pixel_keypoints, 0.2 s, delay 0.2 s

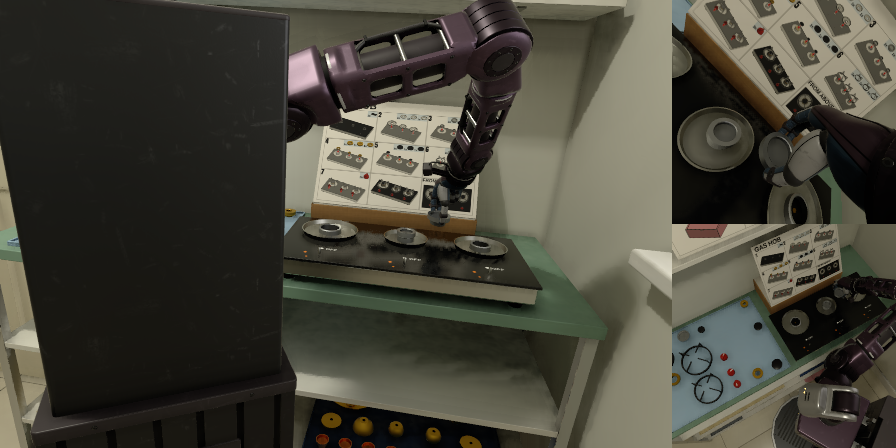R 237 -22 986, -7 91 41, 2 -41 91, 45, tips 13 10 104, 21 67 105, 5 67 105, -8 35 47, -18 35 43. Base. Camera 417, 6 -94 -33

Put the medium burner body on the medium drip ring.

R646421496638504495634492483t501516498i499493499m500492498r500499501l500500500 B500500500
